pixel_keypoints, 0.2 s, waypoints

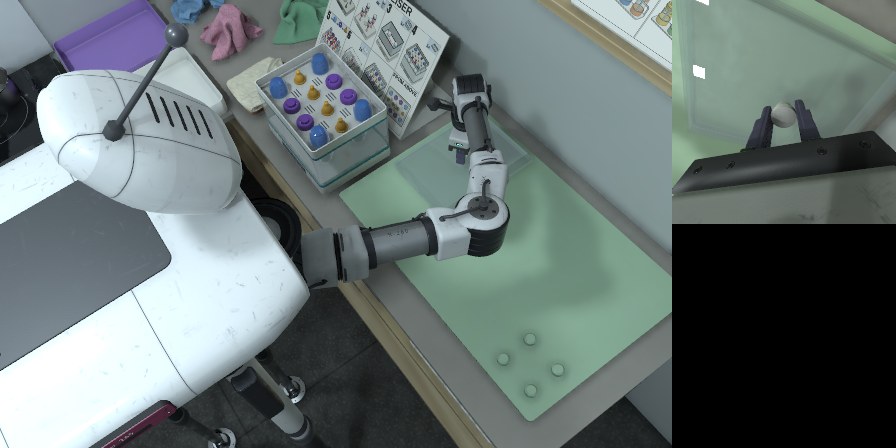R 309 -173 1454, 13 49 86, 38 -83 41, 31. Base. Camera 1261, -12 -49 -86

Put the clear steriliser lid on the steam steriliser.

R626326458621381465624371457 B500500500
